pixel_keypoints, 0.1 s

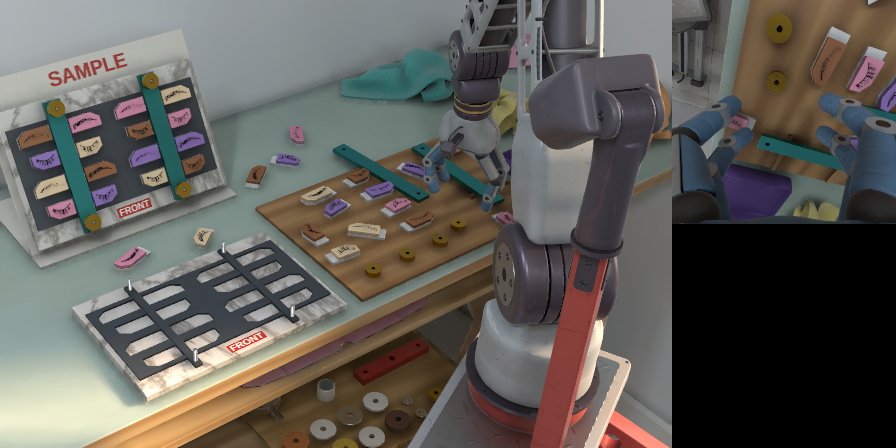R 209 -60 1762, -2 78 63, -86 -33 38, 74, tips 18 -48 147, 18 41 147, -18 41 147, -18 -41 147. Base. Camera 1051, 5 -81 -59

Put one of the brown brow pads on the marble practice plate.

R605356502618463499585432504t500508500i500489500m500489500r500511500 B500500500
